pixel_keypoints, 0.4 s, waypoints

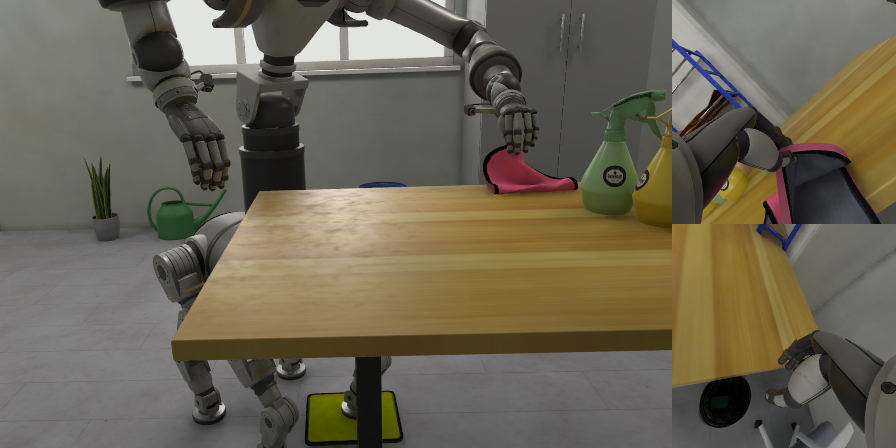R -192 -69 861, -1 94 33, 70 24 -67, 36, tips 13 15 105, 18 64 106, 3 64 105, -11 65 102, -23 66 92. L 343 -146 1106, -1 96 -27, 8 27 96, 0, tips 14 -32 105, 19 -41 105, 6 -40 106, -10 -38 102, -23 -40 92. Camera 1030, -3 -95 -30

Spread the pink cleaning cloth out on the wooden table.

R367310500361425502384437498t500499500i500499500m500500499r500500500l500500500 L674292466675385479676379478t502475489i496514494m498508496r500500500l500499500
